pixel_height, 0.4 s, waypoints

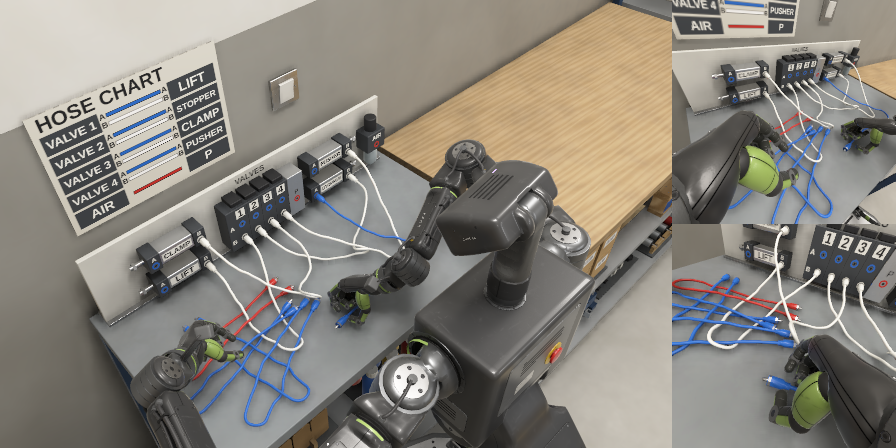R -24 1130 847, -30 90 -32, -73 0 68, 14, tips 17 26 106, 17 68 108, 6 43 74, -10 40 66, -21 39 59. L -231 964 662, 60 74 31, 46 0 -89, 14, tips 15 -27 125, 15 -68 125, 6 -44 75, -10 -40 66, -21 -39 59. Base. Camera 1147, -3 70 72, 100 4 0

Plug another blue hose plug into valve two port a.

R340324000500495500500t500500500i500499500m500500499r500500499l500500500 L233345184500500500499t500500500i500500501m500500500r500500500l500500500 B500500500
